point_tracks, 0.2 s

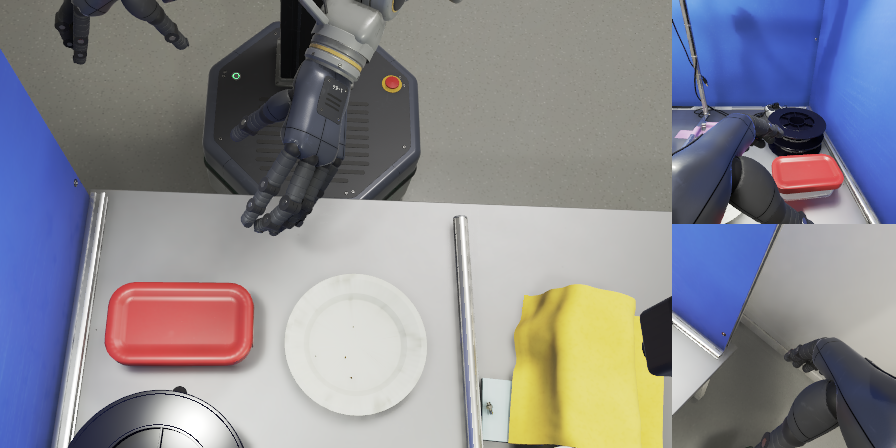R -241 -207 810, 1 44 90, -99 12 -4, 96, tips 15 -12 123, 21 106 124, 4 106 125, -13 107 122, -28 104 102. L -93 -53 732, -70 52 49, -21 -80 56, 96, tips 15 12 123, 21 -106 124, 4 -106 125, -12 -107 121, -28 -103 103. Camera 877, 8 -38 -92
0: (94.8, -34.7, 0.702)
1: (178.0, 39.7, 0.812)
2: (77.9, 50.4, 0.807)
3: (0.015, -0.012, 0.123)
4: (0.021, 0.106, 0.124)
5: (0.004, 0.106, 0.125)
6: (-0.013, 0.107, 0.122)
7: (-0.028, 0.104, 0.102)
10: (324.9, 103.8, 0.673)
11: (239.2, 132.8, 0.765)
12: (254.5, 217.0, 0.700)
13: (0.015, 0.012, 0.123)
14: (0.021, -0.106, 0.124)
15: (0.004, -0.106, 0.125)
16: (-0.012, -0.107, 0.121)
17: (-0.028, -0.103, 0.103)

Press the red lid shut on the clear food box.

done
